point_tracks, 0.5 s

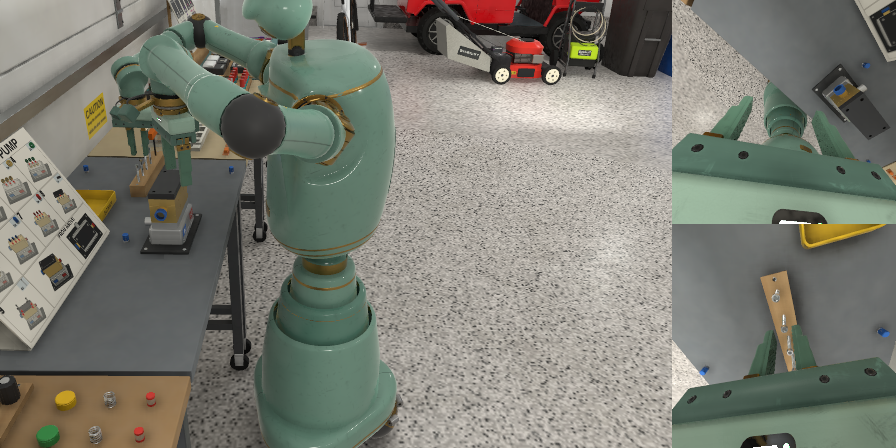R -539 -202 1564, -4 87 48, -100 -2 -5, 22. L -305 -103 1101, -4 88 48, -54 -42 73, 79. Base. Camera 1567, 4 -87 -49
0: (133.1, 107.0, 1.506)
1: (146.5, 149.7, 1.565)
2: (131.1, 149.3, 1.563)
10: (170.7, 109.6, 1.043)
11: (168.7, 161.1, 1.137)
12: (185.9, 179.3, 1.065)
base: (0.000, 0.000, 0.000)

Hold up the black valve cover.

0: (131.5, 92.0, 1.485)
1: (145.1, 135.8, 1.544)
2: (129.5, 135.4, 1.542)
10: (165.8, 108.8, 1.096)
11: (157.0, 159.6, 1.180)
12: (188.2, 173.0, 1.129)
